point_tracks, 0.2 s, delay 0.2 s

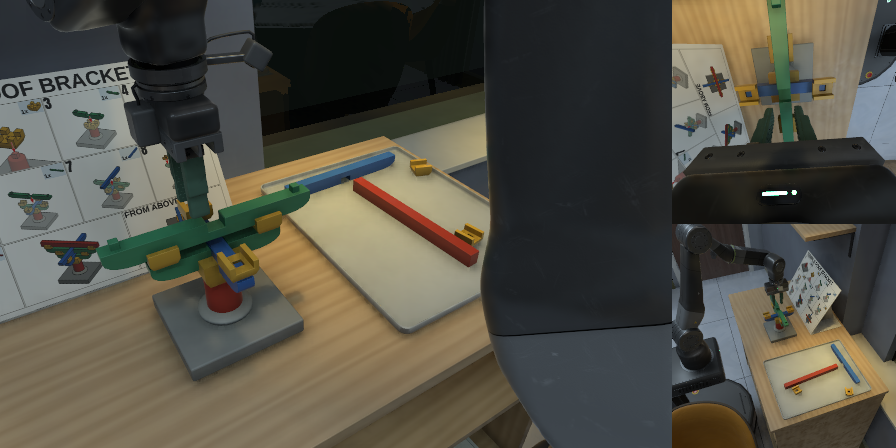R -158 -29 545, -2 82 57, 56 48 -68, 29. Base. Camera 488, 2 -82 -57
0: (172.1, 90.2, 0.476)
1: (183.1, 186.8, 0.561)
2: (199.3, 206.9, 0.528)
base: (0.000, 0.000, 0.000)

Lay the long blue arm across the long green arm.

0: (216.7, 56.3, 0.528)
1: (220.2, 149.0, 0.614)
2: (238.0, 166.0, 0.579)
